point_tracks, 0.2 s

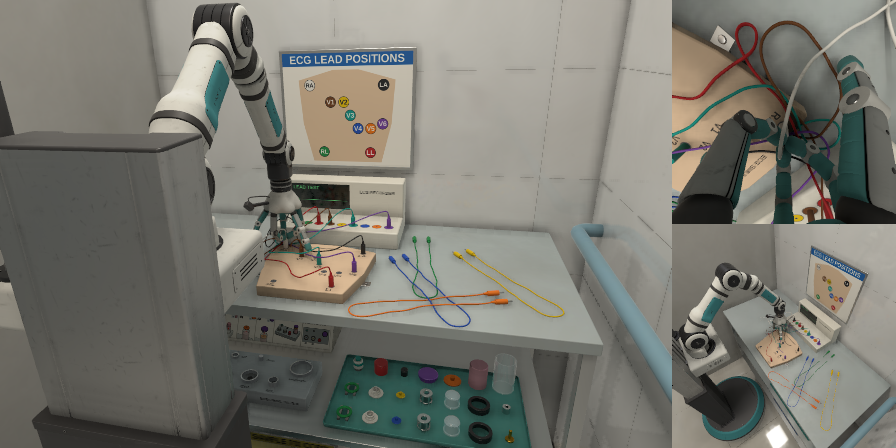R -148 43 1356, 3 94 35, 45 -33 83, 2, tips 0 -8 132, 92 -30 144, 6 6 133, -7 8 133, -96 -31 142. Base. Camera 570, -3 -94 -35
0: (281.1, 198.5, 1.314)
1: (282.0, 239.3, 1.346)
2: (286.1, 236.6, 1.365)
3: (0.000, -0.008, 0.132)
4: (0.092, -0.030, 0.144)
5: (0.006, 0.006, 0.133)
6: (-0.007, 0.008, 0.133)
7: (-0.096, -0.031, 0.142)
base: (0.000, 0.000, 0.000)

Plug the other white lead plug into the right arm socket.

0: (281.2, 198.5, 1.314)
1: (282.2, 239.1, 1.348)
2: (285.9, 236.7, 1.365)
3: (0.000, 0.007, 0.120)
4: (0.091, -0.030, 0.145)
5: (-0.004, -0.006, 0.120)
6: (0.002, -0.004, 0.121)
